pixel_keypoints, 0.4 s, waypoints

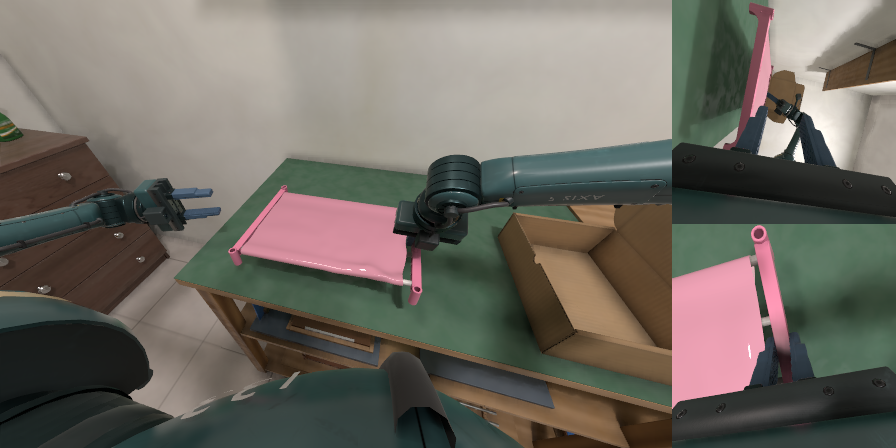R 170 37 475, 10 41 91, 97 18 -19, 15. L -280 -48 498, 99 -9 8, -1 -75 -66, 40. Base. Head 15 42. Camera 433, 0 -74 -67

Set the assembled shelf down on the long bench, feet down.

R589512562570540546579543552 L297454447350430445362465450 B500500500 E500500
